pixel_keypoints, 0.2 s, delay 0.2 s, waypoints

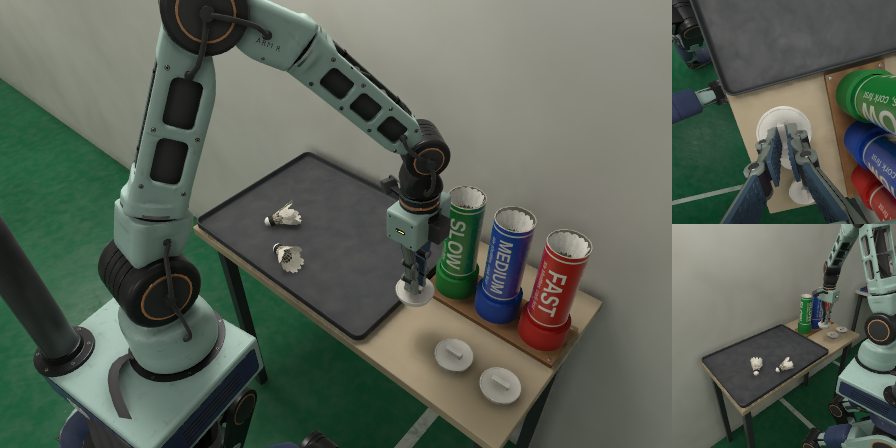R 143 102 937, 6 75 66, 68 -51 52, 9. Camera 845, -6 -75 -66

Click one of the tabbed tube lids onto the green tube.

R595408423587502431595492429
